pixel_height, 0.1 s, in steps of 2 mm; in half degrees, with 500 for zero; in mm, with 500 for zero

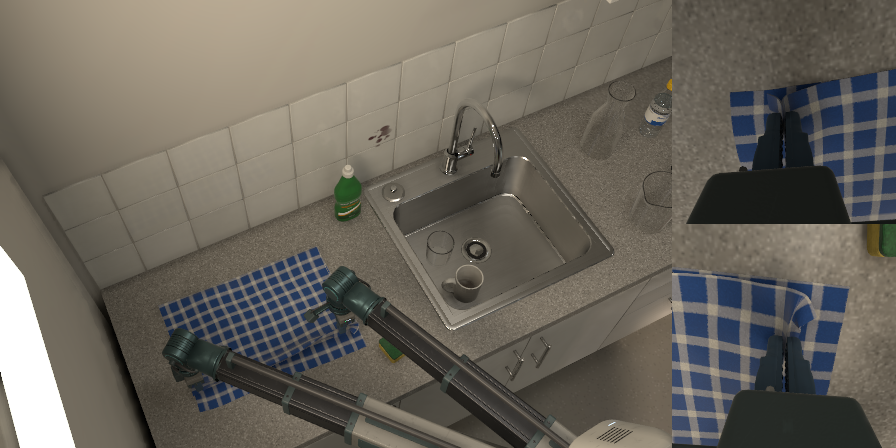R -4 1753 782, 0 100 0, 39 0 -92, 2. L -354 1754 631, -1 100 0, -39 -1 92, 2. Camera 2710, -1 85 53, 100 1 0

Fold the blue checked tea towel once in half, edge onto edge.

R340330467500500500498 L199387467500500500498
